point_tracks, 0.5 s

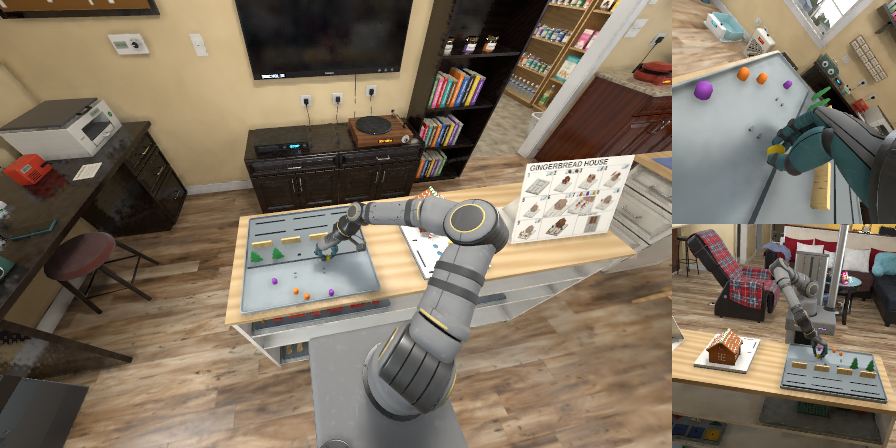R -31 115 787, 0 65 76, -99 13 -11, 10, tips 13 26 104, 20 49 105, 5 49 105. Base. Camera 1555, 0 -65 -76
0: (325.1, 235.0, 0.696)
1: (330.5, 255.2, 0.789)
2: (322.0, 256.5, 0.786)
3: (0.013, 0.026, 0.104)
4: (0.020, 0.049, 0.105)
5: (0.005, 0.049, 0.105)
base: (0.000, 0.000, 0.000)

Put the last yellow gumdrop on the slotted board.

0: (326.5, 233.1, 0.691)
1: (330.3, 254.1, 0.783)
2: (324.6, 254.8, 0.780)
3: (0.014, 0.036, 0.102)
4: (0.019, 0.044, 0.103)
5: (0.005, 0.045, 0.103)
